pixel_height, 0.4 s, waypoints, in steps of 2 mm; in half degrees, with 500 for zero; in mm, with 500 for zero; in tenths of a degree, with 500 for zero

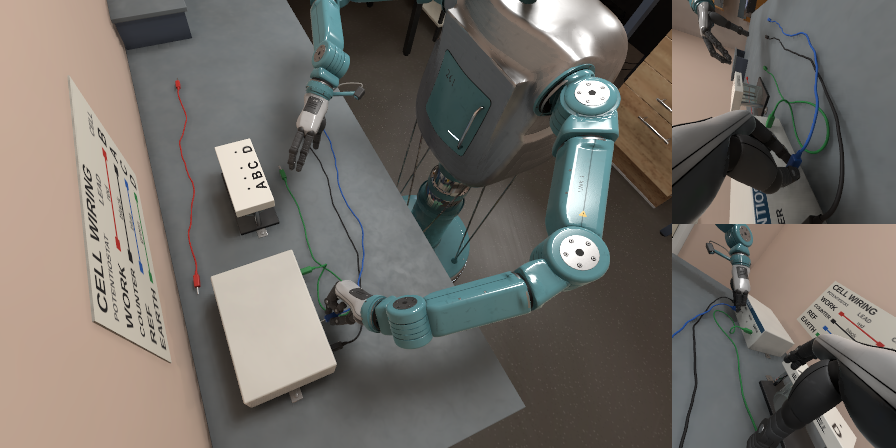R -29 707 598, -13 94 -32, -36 -34 -87, 96, tips 15 -12 123, 21 106 124, 4 106 125. L 37 782 226, -44 87 -21, 44 0 -90, 0, tips 16 -37 124, 16 -59 126, 7 -45 62. Base. Camera 1711, 5 87 50, 100 -6 0

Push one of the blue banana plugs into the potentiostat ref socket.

R306154502t500500500 L330316464t501484494i502517494m500499499 B500499500
